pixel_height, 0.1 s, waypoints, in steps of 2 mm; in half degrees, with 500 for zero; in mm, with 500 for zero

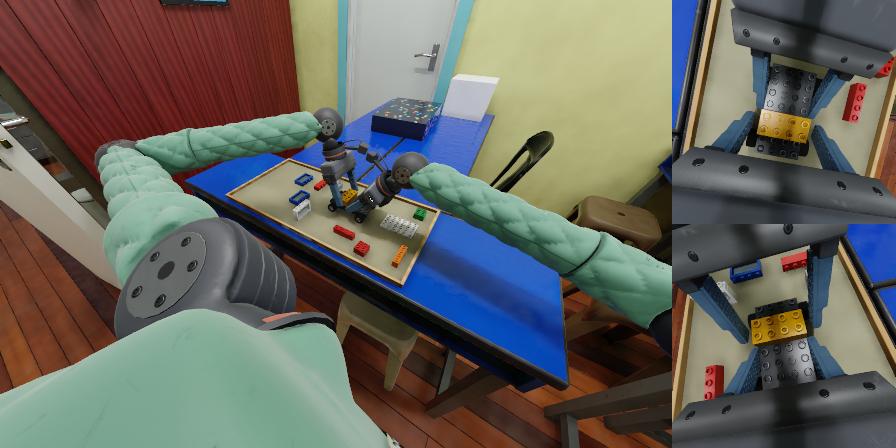R 62 429 555, -56 75 36, 55 0 83, 63. L 34 410 573, 28 94 -19, -55 0 -84, 80. Camera 1217, 0 68 73, 100 0 0

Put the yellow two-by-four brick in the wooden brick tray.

R355202394500501500490 L346194404501500500450
